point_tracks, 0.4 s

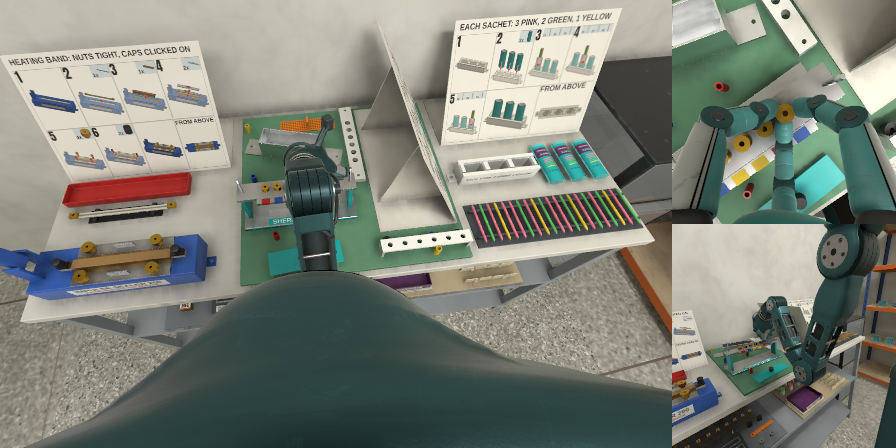R -24 -100 676, 24 1 97, 56 81 -15, 12, tips 0 -15 152, 15 9 152, -10 6 152. Base. Head -7 62. Camera 673, 0 -47 -88
0: (306.6, 167.6, 0.559)
1: (320.3, 172.1, 0.678)
2: (328.4, 183.6, 0.673)
3: (0.000, -0.015, 0.152)
4: (0.015, 0.009, 0.152)
5: (-0.010, 0.006, 0.152)
base: (0.000, 0.000, 0.000)
head: (-0.121, 1.082)

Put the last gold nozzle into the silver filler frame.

0: (306.0, 167.2, 0.557)
1: (319.7, 171.8, 0.676)
2: (328.0, 183.6, 0.671)
3: (0.000, -0.016, 0.152)
4: (0.016, 0.009, 0.152)
5: (-0.012, 0.006, 0.152)
